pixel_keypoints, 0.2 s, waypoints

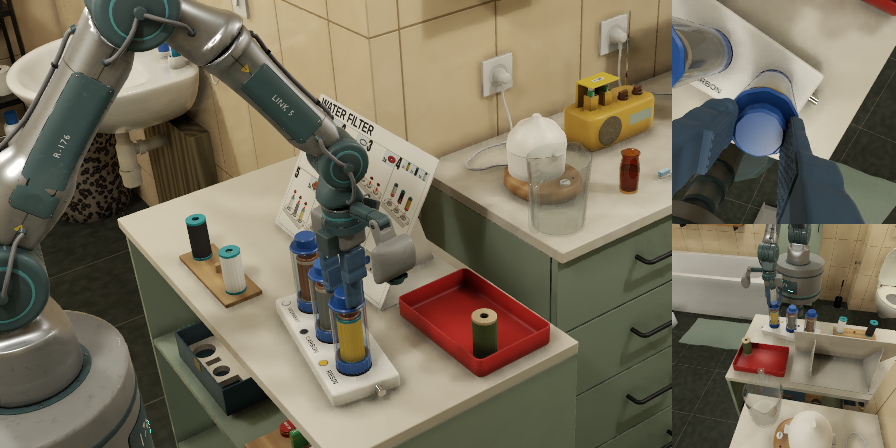R 26 116 1552, 10 86 50, 60 35 -72, 36. Base. Camera 1838, -10 -86 -50

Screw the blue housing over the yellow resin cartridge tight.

R509511501503593504530620497 B500500500
